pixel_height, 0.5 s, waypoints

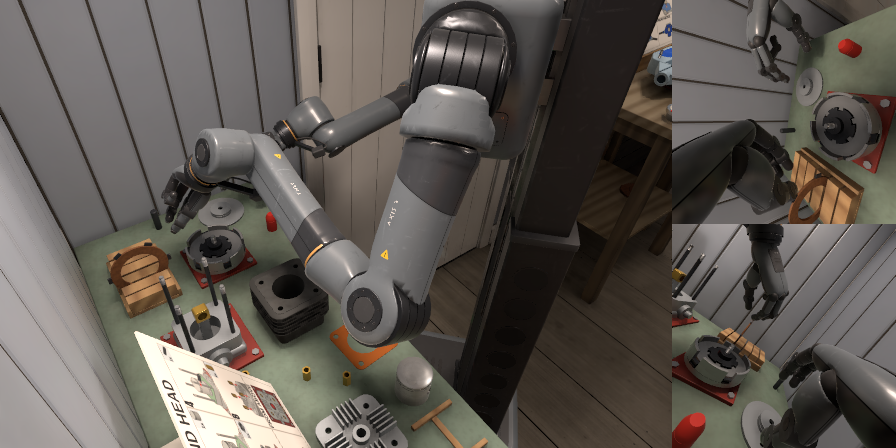R -222 654 876, -45 87 -20, -79 -50 -35, 64, tips 17 6 124, 27 86 125, 6 87 125, -13 40 67. L -305 595 687, -55 78 -30, 29 -15 -94, 14, tips 17 -32 123, 25 -62 125, 6 -62 125, -13 -40 67. Base. Camera 743, -1 66 75, 100 2 0

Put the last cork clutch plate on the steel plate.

R240184089500500500501t500499500i500500500r500501499 L150236127522465496500t500500500i500500500m500500500r500500500 B500500500
